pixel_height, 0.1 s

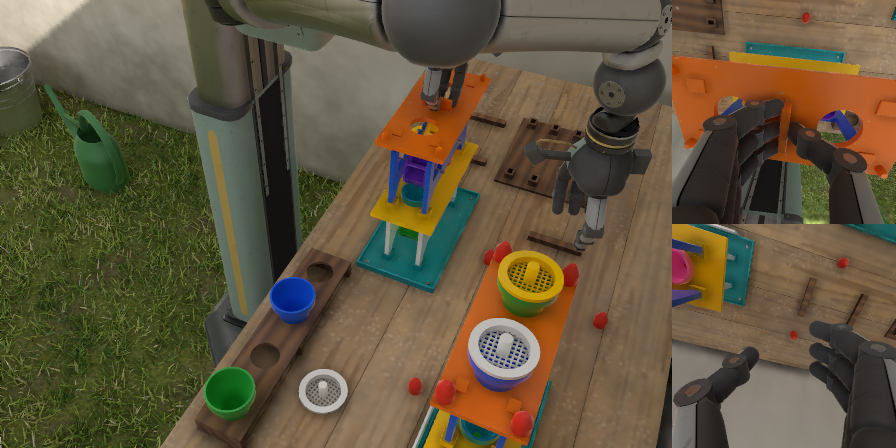R 332 680 648, 0 100 0, 10 0 99, 49, tips 0 -34 145, 23 33 147, 0 33 147, -23 33 147. L 154 634 881, 3 100 6, -42 7 -90, 2, tips 0 10 144, 23 -9 147, 0 -9 146, -23 -9 147. Base. Camera 943, -1 72 69, 100 1 0

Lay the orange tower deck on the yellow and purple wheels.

R578221263500500500501t500500500i500500500m500500500r500500500 L435100304503500498498t500471482i500518491m500516492r500518491 B500500500
